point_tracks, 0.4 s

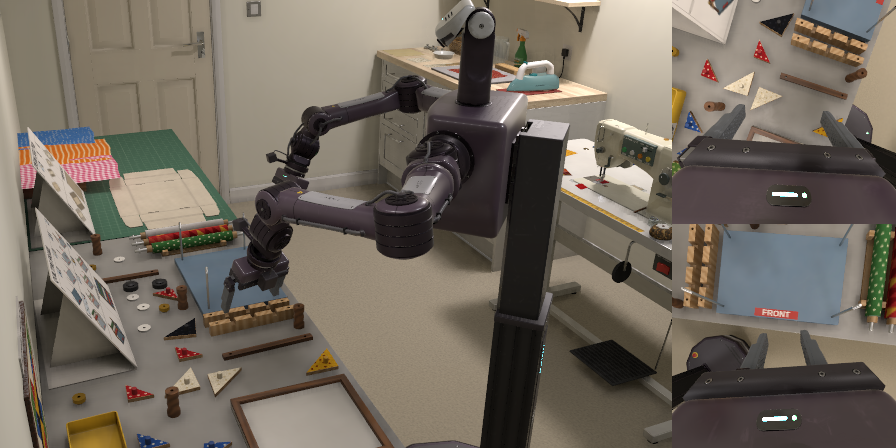R -165 -31 2091, -38 92 13, -57 -34 75, 46. L -182 157 1564, -27 69 67, 79 -23 56, 110. Base. Camera 997, 1 -91 -41
0: (292.6, 173.2, 2.076)
1: (283.1, 216.0, 2.066)
2: (271.2, 208.5, 2.116)
10: (261.0, 259.4, 1.484)
11: (275.1, 287.9, 1.600)
12: (222.8, 305.6, 1.527)
base: (0.000, 0.000, 0.000)

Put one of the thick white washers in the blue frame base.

0: (274.0, 178.0, 2.058)
1: (264.9, 221.4, 2.047)
2: (252.4, 213.7, 2.095)
10: (260.9, 259.7, 1.483)
11: (275.0, 288.1, 1.600)
12: (222.7, 305.9, 1.527)
